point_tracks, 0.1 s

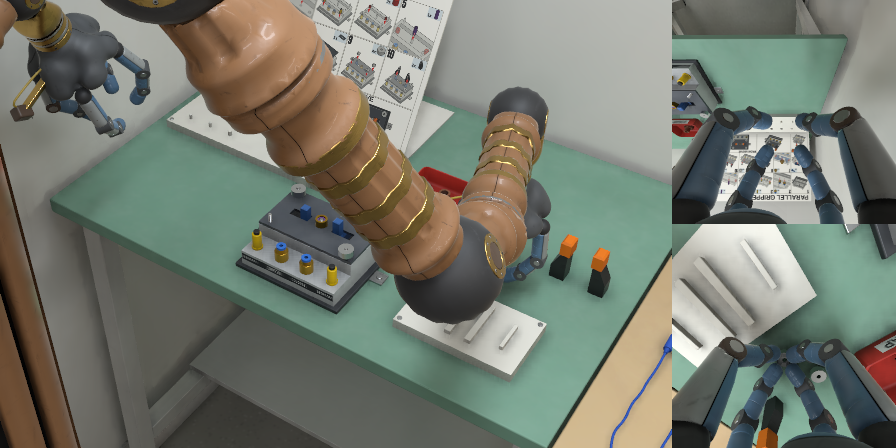R 242 70 1554, 0 75 66, 41 -60 69, 17, tips 0 -20 176, 18 0 175, 0 17 175, -17 0 175. L -335 -181 1541, 26 41 87, -94 33 12, 50, tips 0 35 179, 35 0 179, 0 -35 179, -34 0 179. Base. Camera 1102, 0 -75 -66
0: (503.3, 209.0, 1.475)
1: (490.8, 277.2, 1.541)
2: (498.3, 261.7, 1.567)
3: (0.000, -0.020, 0.176)
4: (0.018, 0.000, 0.175)
5: (0.000, 0.017, 0.175)
6: (-0.017, 0.000, 0.175)
10: (73.6, 58.3, 1.436)
11: (90.8, 110.3, 1.546)
12: (133.1, 94.4, 1.537)
13: (0.000, 0.035, 0.179)
14: (0.035, 0.000, 0.179)
15: (0.000, -0.035, 0.179)
16: (-0.034, 0.000, 0.179)
base: (0.000, 0.000, 0.000)

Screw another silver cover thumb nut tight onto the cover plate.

0: (502.7, 212.0, 1.479)
1: (488.8, 282.9, 1.540)
2: (499.2, 261.4, 1.576)
3: (0.000, -0.026, 0.179)
4: (0.026, 0.000, 0.179)
5: (0.000, 0.026, 0.179)
6: (-0.026, 0.000, 0.179)
10: (73.6, 58.3, 1.436)
11: (91.1, 110.2, 1.546)
12: (133.0, 94.5, 1.537)
13: (0.000, 0.034, 0.178)
14: (0.035, 0.000, 0.178)
15: (0.000, -0.034, 0.178)
16: (-0.034, 0.000, 0.178)
